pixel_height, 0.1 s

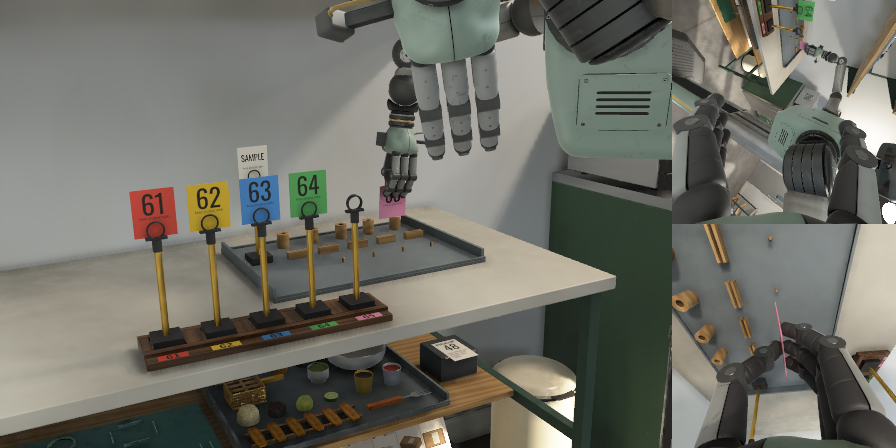R 123 363 1589, -13 99 -10, 42 -3 -91, 0, tips 0 -9 144, 23 4 147, 0 5 147, -23 6 146. L 100 32 636, 17 47 86, -9 -87 49, 126, tips 0 76 145, 23 -74 147, 0 -74 147, -23 -74 147. Base. Camera 527, -1 27 96, 100 3 0

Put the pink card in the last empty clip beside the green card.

R384189173499500499500t500509495i500494497m500493497r500495498 L448063495500500500500i500500500m500500500r500500500 B500500500
